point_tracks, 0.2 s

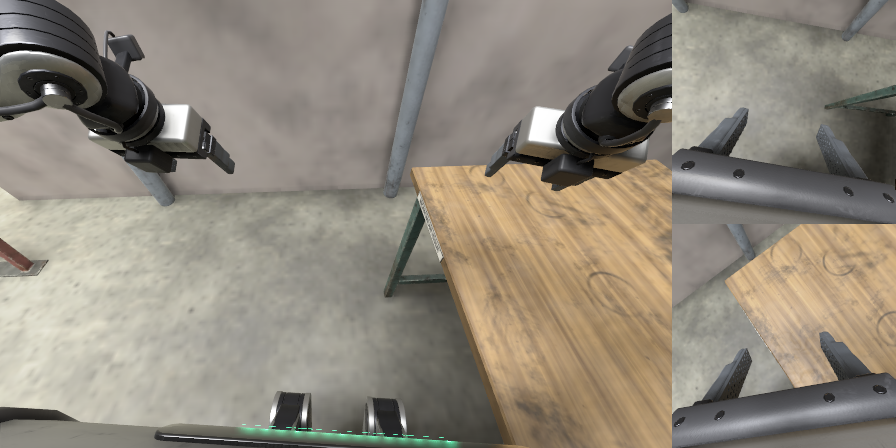R 290 -75 386, 17 19 97, 94 27 -22, 85. L -218 -94 399, 2 17 99, 100 4 -3, 85. Base. Head 3 52. Camera 470, 0 -62 -78
0: (587.0, 131.3, 0.270)
1: (487.8, 166.7, 0.397)
2: (563.3, 182.0, 0.375)
10: (137.3, 119.9, 0.281)
11: (230.2, 164.5, 0.398)
12: (165.0, 162.3, 0.401)
base: (0.000, 0.000, 0.000)
head: (0.051, 0.899)

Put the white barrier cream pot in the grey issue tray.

0: (587.4, 131.5, 0.270)
1: (488.0, 166.7, 0.397)
2: (563.6, 182.1, 0.374)
10: (137.0, 120.0, 0.281)
11: (230.1, 164.6, 0.397)
12: (164.8, 162.3, 0.401)
base: (0.061, -0.001, -0.020)
head: (0.048, 0.899)
